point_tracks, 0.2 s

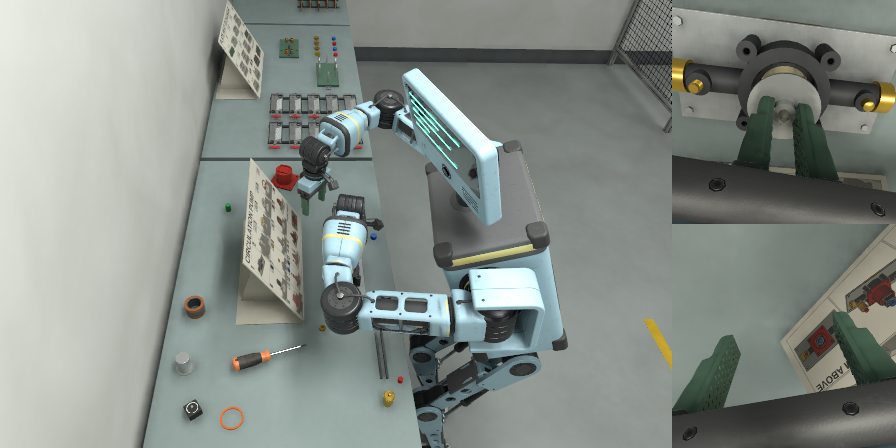R -70 -62 1675, -4 71 70, -56 56 -61, 76. L 31 104 1565, -4 71 70, -5 70 -71, 17. Base. Camera 1260, 4 -71 -70
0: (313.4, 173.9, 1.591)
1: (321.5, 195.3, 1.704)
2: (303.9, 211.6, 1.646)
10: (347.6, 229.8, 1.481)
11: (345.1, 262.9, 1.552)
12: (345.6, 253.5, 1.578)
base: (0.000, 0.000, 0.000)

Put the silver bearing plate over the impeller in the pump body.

0: (313.4, 173.9, 1.590)
1: (321.5, 195.2, 1.704)
2: (303.9, 211.6, 1.645)
10: (346.9, 235.8, 1.497)
11: (344.6, 267.2, 1.572)
12: (345.0, 260.0, 1.592)
